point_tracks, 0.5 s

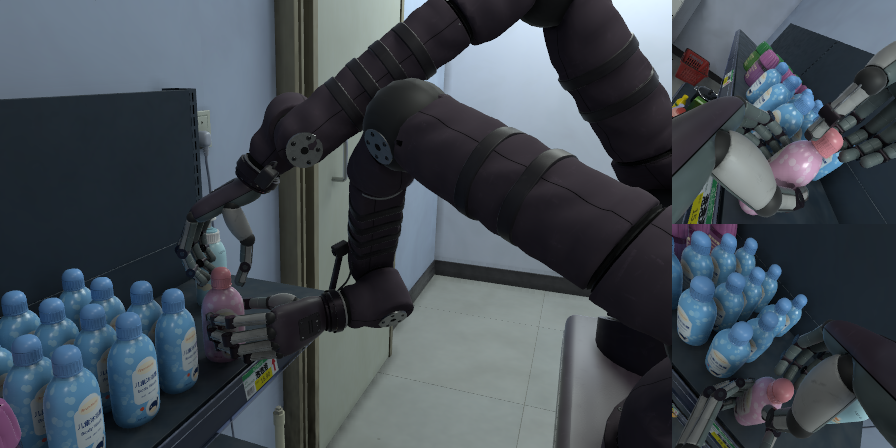R -170 77 826, -1 96 27, -100 -3 9, 39, tips 15 15 140, 22 68 140, 4 69 141, -12 62 135, -27 68 121. L -168 135 845, -95 2 31, 30 -25 92, 45, tips 15 -10 140, 21 -70 141, 4 -70 141, -12 -69 136, -27 -67 121. Camera 1353, 0 -96 -27
0: (215.8, 196.0, 0.794)
1: (239.5, 276.3, 0.824)
2: (200.4, 274.7, 0.829)
3: (0.015, 0.015, 0.140)
4: (0.022, 0.068, 0.140)
5: (0.004, 0.069, 0.141)
6: (-0.012, 0.062, 0.135)
7: (-0.027, 0.068, 0.121)
10: (297.3, 315.2, 0.808)
11: (233.4, 304.1, 0.875)
12: (212.6, 321.3, 0.816)
13: (0.015, -0.010, 0.140)
14: (0.021, -0.070, 0.141)
15: (0.004, -0.070, 0.141)
16: (-0.012, -0.069, 0.136)
17: (-0.027, -0.067, 0.121)

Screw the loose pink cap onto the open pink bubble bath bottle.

0: (216.2, 195.9, 0.795)
1: (241.2, 273.9, 0.833)
2: (199.6, 276.8, 0.821)
3: (0.015, 0.014, 0.140)
4: (0.022, 0.070, 0.140)
5: (0.004, 0.070, 0.141)
6: (-0.012, 0.069, 0.136)
7: (-0.027, 0.072, 0.121)
10: (297.3, 315.3, 0.808)
11: (231.2, 306.1, 0.868)
12: (215.2, 319.3, 0.822)
13: (0.015, -0.029, 0.138)
14: (0.021, -0.059, 0.138)
15: (0.004, -0.063, 0.138)
16: (-0.012, -0.066, 0.135)
17: (-0.027, -0.066, 0.121)
